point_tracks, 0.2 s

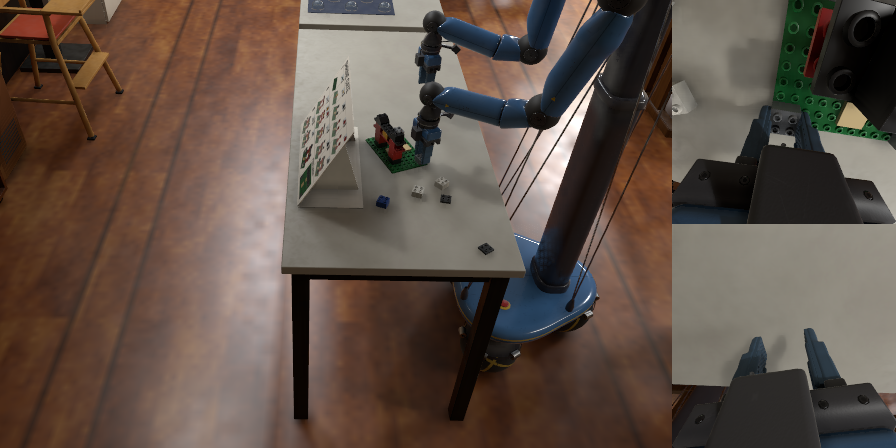R 311 -486 2186, -3 74 67, -26 -66 71, 46. L 273 -213 1993, -4 74 67, -40 -63 67, 30. Base. Camera 1203, 4 -74 -67
0: (429.2, 51.1, 2.106)
1: (428.1, 87.8, 2.163)
2: (421.2, 78.3, 2.210)
10: (426.6, 123.6, 1.912)
11: (417.5, 151.3, 2.009)
12: (425.4, 160.1, 1.976)
base: (0.000, 0.000, 0.000)

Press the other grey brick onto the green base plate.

0: (429.2, 51.1, 2.106)
1: (428.2, 87.8, 2.163)
2: (421.2, 78.3, 2.210)
10: (426.6, 123.7, 1.912)
11: (416.4, 150.0, 2.015)
12: (426.7, 161.7, 1.971)
